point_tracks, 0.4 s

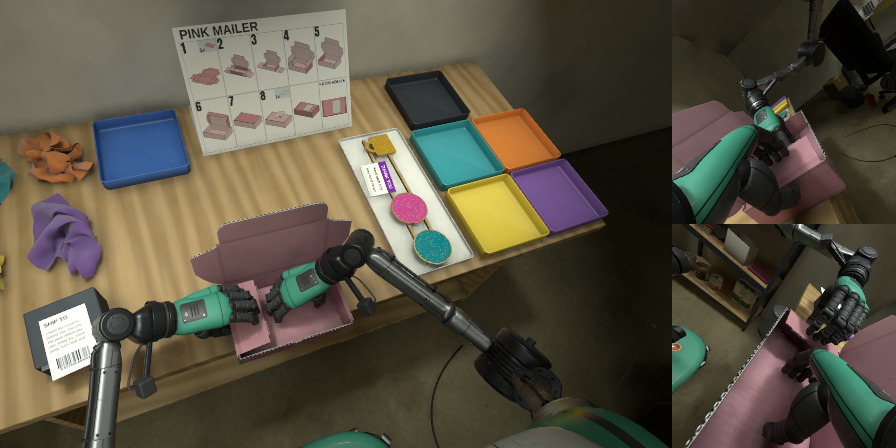R -80 181 867, -14 52 84, -92 24 -30, 73, tips 15 3 124, 21 90 125, 4 91 125, -12 91 122, -28 93 108. L -184 191 784, 30 35 89, -89 44 12, 44, tips 15 -17 124, 21 -76 125, 4 -76 125, -13 -77 122, -27 -79 109. Base. Camera 1654, 13 -52 -84
0: (301.2, 287.0, 0.766)
1: (317.6, 302.6, 0.881)
2: (275.7, 315.8, 0.853)
3: (0.015, 0.003, 0.124)
4: (0.021, 0.090, 0.125)
5: (0.004, 0.091, 0.125)
6: (-0.012, 0.091, 0.122)
7: (-0.028, 0.093, 0.108)
10: (200.8, 313.6, 0.678)
11: (223.7, 330.6, 0.788)
12: (252.5, 316.7, 0.780)
13: (0.015, -0.017, 0.124)
14: (0.021, -0.076, 0.125)
15: (0.004, -0.076, 0.125)
16: (-0.013, -0.077, 0.122)
17: (-0.027, -0.079, 0.109)
base: (0.000, 0.000, 0.000)

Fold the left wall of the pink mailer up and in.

0: (301.6, 288.4, 0.773)
1: (317.5, 304.3, 0.887)
2: (276.2, 317.2, 0.859)
3: (0.017, 0.005, 0.125)
4: (0.021, 0.091, 0.125)
5: (0.003, 0.094, 0.125)
7: (-0.028, 0.092, 0.108)
10: (207.6, 312.1, 0.683)
11: (223.5, 331.3, 0.792)
12: (253.8, 317.8, 0.789)
13: (0.015, -0.017, 0.125)
14: (0.021, -0.077, 0.125)
15: (0.004, -0.077, 0.126)
16: (-0.013, -0.076, 0.122)
17: (-0.027, -0.078, 0.109)
